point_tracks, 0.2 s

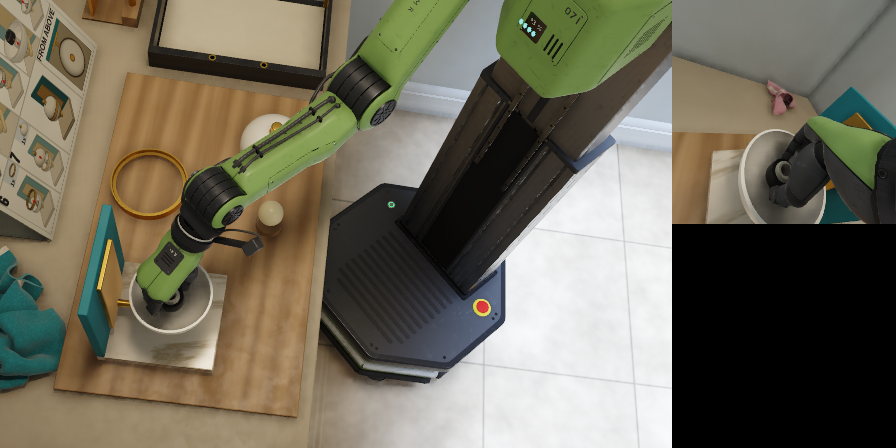R -259 115 1258, -15 40 90, -68 62 -39, 25, tips 14 19 125, 15 73 126, 6 45 69, -10 42 62. Base. Camera 1357, 15 -40 -90
0: (167.3, 269.6, 1.149)
1: (181.2, 286.9, 1.266)
2: (159.1, 305.8, 1.249)
3: (0.014, 0.019, 0.125)
4: (0.015, 0.073, 0.126)
5: (0.006, 0.045, 0.069)
6: (-0.010, 0.042, 0.062)
base: (0.000, 0.000, 0.000)

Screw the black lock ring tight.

0: (166.9, 269.4, 1.149)
1: (181.4, 286.4, 1.267)
2: (158.4, 306.0, 1.248)
3: (0.005, 0.018, 0.125)
4: (0.025, 0.074, 0.126)
